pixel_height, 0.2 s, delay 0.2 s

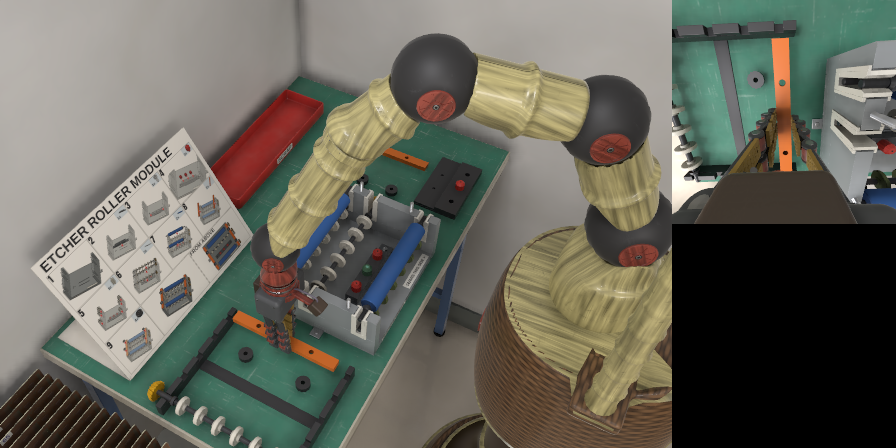R -94 1181 719, 0 100 0, 49 0 87, 21. Base. Camera 1232, 0 76 65, 100 0 0

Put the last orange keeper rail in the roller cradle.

R284344019500500500490 B500500500
